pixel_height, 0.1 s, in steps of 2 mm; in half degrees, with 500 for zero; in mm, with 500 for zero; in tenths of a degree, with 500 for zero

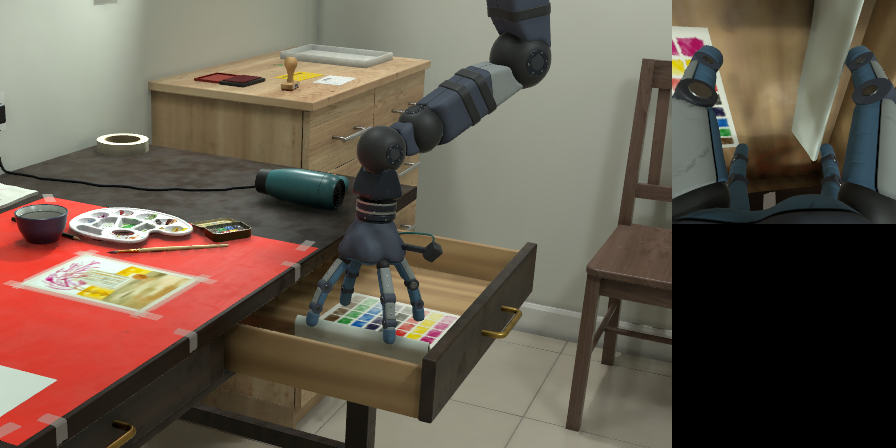R 69 586 1375, -4 100 -8, -94 -7 -35, 150, tips 0 -86 147, 86 0 147, 0 86 147, -86 1 147. Base. Camera 1290, 1 31 95, 100 -4 0

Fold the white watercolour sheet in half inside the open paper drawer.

R369309354500500500499t500500500i500500501m500499501r500500500 B500500500
